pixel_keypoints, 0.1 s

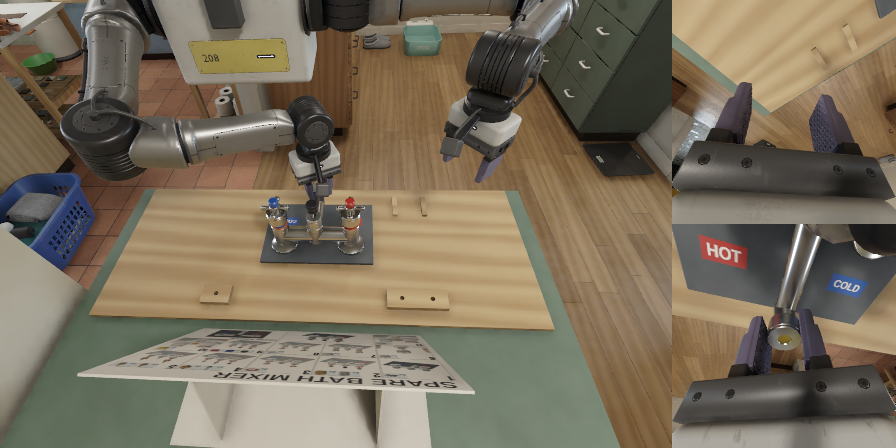R -40 -80 748, 5 62 78, -93 32 -20, 31. L 234 -109 586, 5 62 78, -61 -60 52, 60. Base. Camera 1485, -5 -62 -78

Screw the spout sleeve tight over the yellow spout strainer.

R476381503491446494472445512 L652314501 B500500500
